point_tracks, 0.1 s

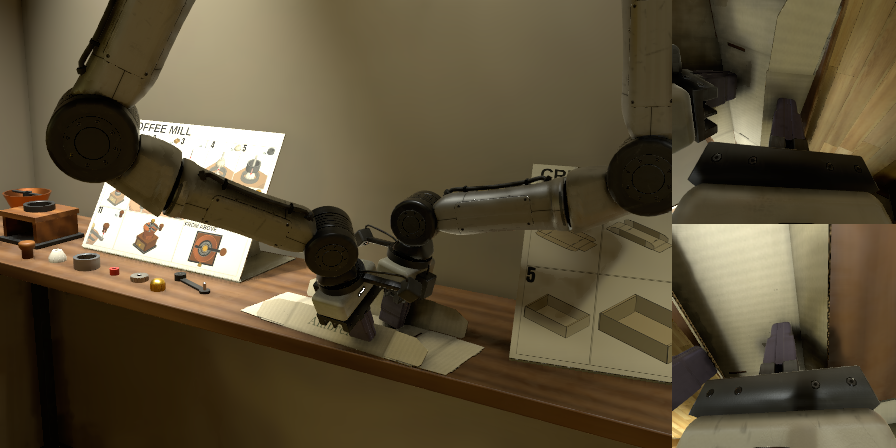R 90 147 1171, -21 90 38, 59 -19 78, 0. L 37 156 1083, 27 77 58, -54 62 -57, 0. Base. Camera 440, 2 -97 -24
0: (410.1, 248.4, 1.126)
1: (388.3, 317.1, 1.163)
2: (394.9, 313.4, 1.178)
10: (338.4, 269.1, 1.014)
11: (356.6, 333.3, 1.078)
12: (363.6, 323.8, 1.089)
base: (0.000, 0.000, 0.000)

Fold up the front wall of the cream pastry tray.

0: (410.1, 253.0, 1.125)
1: (387.9, 321.5, 1.162)
2: (394.5, 317.9, 1.178)
10: (338.9, 269.0, 1.016)
11: (357.4, 332.6, 1.080)
12: (364.3, 323.1, 1.092)
